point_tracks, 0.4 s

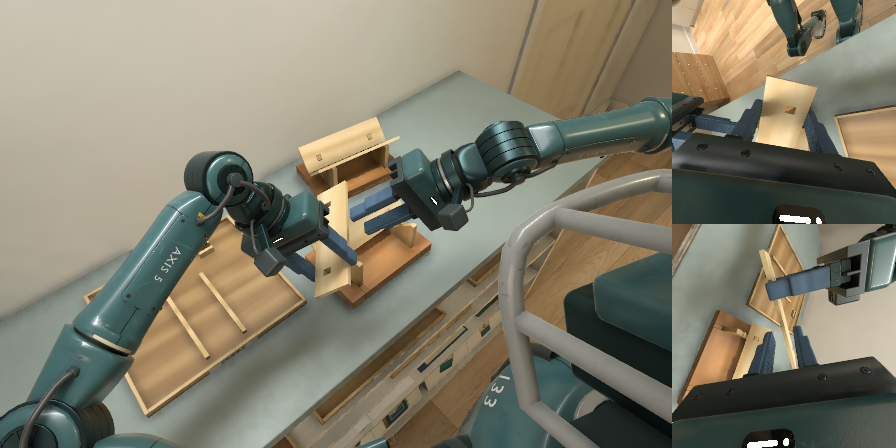R 43 -7 630, -80 39 46, -60 -53 -60, 26. L -9 57 619, 60 52 61, -80 39 45, 57. Base. Camera 672, -3 -66 -75
0: (439.7, 182.4, 0.576)
1: (373.3, 226.6, 0.644)
2: (355.4, 209.5, 0.616)
10: (271.1, 218.7, 0.546)
11: (308.1, 272.5, 0.637)
12: (351.1, 253.4, 0.602)
base: (0.000, 0.000, 0.000)

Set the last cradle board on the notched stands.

0: (439.1, 183.2, 0.577)
1: (372.9, 227.3, 0.646)
2: (355.0, 210.2, 0.618)
10: (272.0, 218.1, 0.545)
11: (311.5, 271.1, 0.633)
12: (349.2, 254.6, 0.603)
